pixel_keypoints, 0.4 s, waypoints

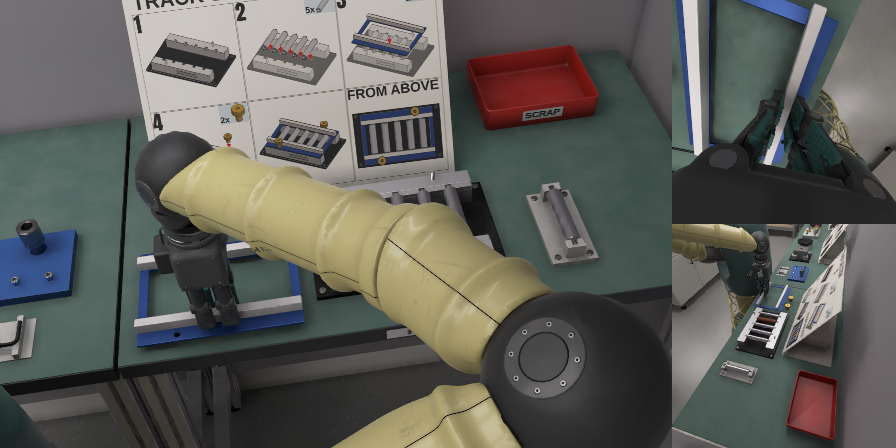R -146 103 1018, 7 67 74, 13 73 -67, 12. Camera 1700, -7 -66 -74

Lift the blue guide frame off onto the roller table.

R363532502380616498381636506
